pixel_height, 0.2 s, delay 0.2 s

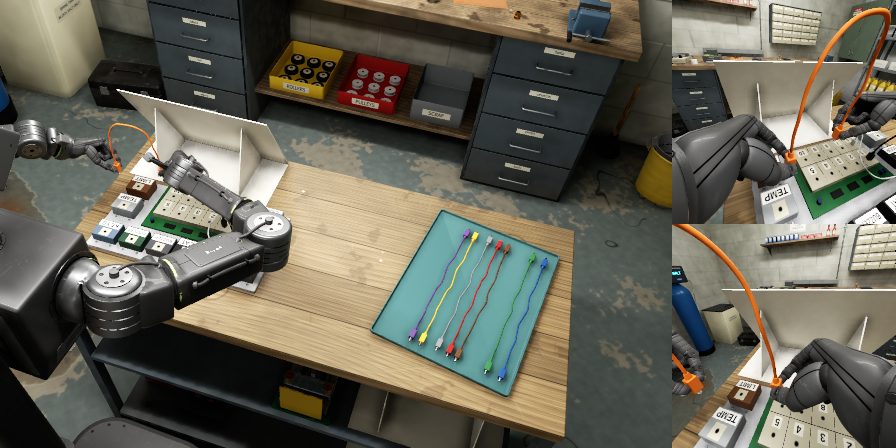R -386 1039 1102, -64 73 24, 33 -3 95, 0, tips 13 30 104, 14 48 105, 6 37 52, -8 36 47, -18 35 43. L -507 1036 1108, 65 72 -23, -32 -2 -95, 1, tips 12 -31 105, 13 -50 105, 6 -38 53, -9 -36 47, -19 -35 43. Base. Camera 1214, 3 74 67, 100 -5 0

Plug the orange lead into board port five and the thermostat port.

R162173163501500500499t505527487i505475485m500500501r500500500l500500500 L114169166500500500499t502487495i502513495m500500501r500500500l500500501 B500500500
